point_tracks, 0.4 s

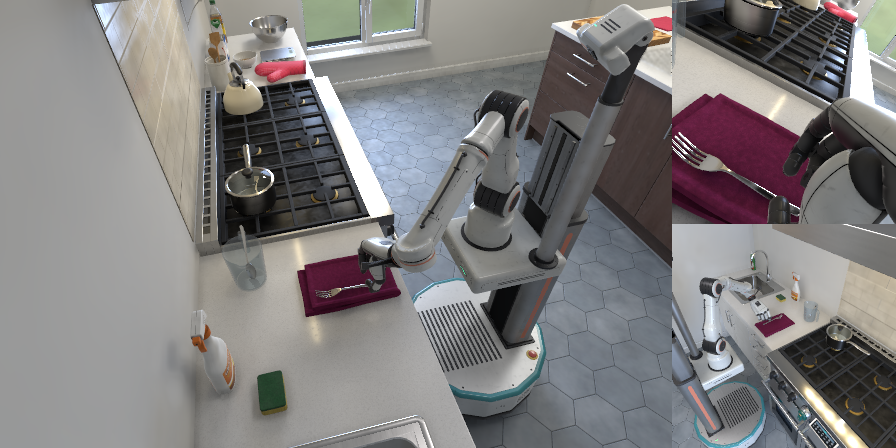R 90 164 1241, -17 73 66, -26 -68 69, 14, tips 24 42 155, 24 92 157, 9 62 105, -14 57 94, -30 56 84. Camera 1962, -6 -72 -69
0: (374.6, 250.1, 1.162)
1: (367.0, 282.4, 1.229)
2: (363.4, 273.6, 1.253)
3: (0.024, 0.042, 0.155)
4: (0.024, 0.092, 0.157)
5: (0.009, 0.062, 0.105)
6: (-0.014, 0.057, 0.094)
7: (-0.030, 0.056, 0.084)

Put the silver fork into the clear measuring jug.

0: (375.6, 252.8, 1.175)
1: (367.1, 285.2, 1.239)
2: (364.1, 276.6, 1.264)
7: (-0.031, 0.056, 0.084)
